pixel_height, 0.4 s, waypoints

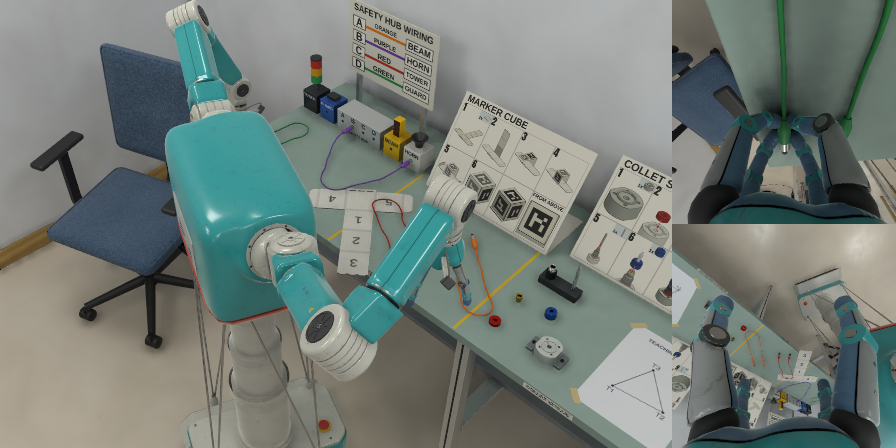R 183 989 926, 0 99 14, -72 -10 69, 126, tips 0 -73 123, 72 0 123, 0 72 123, -72 0 123. L -314 1391 1873, -8 100 -6, 99 7 -14, 15, tips 0 13 123, 13 0 122, 0 -15 123, -17 0 123. Base. Camera 1403, 0 68 73, 100 0 0

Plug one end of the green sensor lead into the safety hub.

R435276414r500500500 L236143017499500500485t500478485i473500480m499532478r532500478 B500500500
